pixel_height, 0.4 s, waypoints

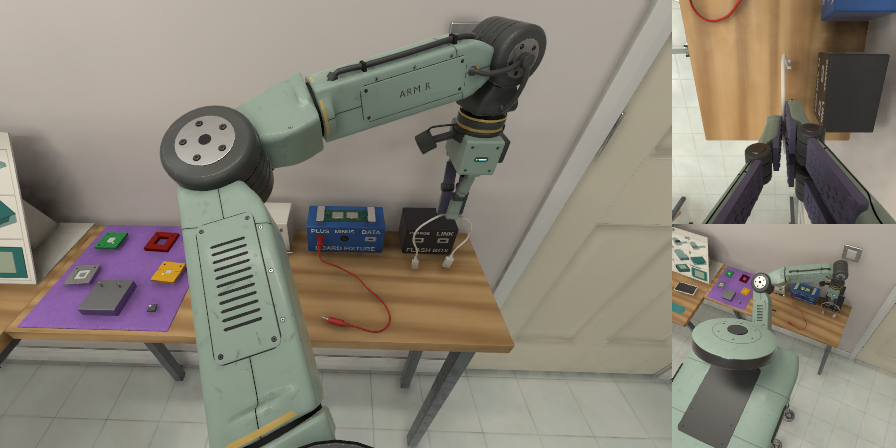R 204 337 425, 0 100 0, 3 0 100, 2. Base. Head 0 41. Camera 517, 0 66 75, 100 0 0

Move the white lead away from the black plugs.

R457291097499500500498 B500500500 E500500
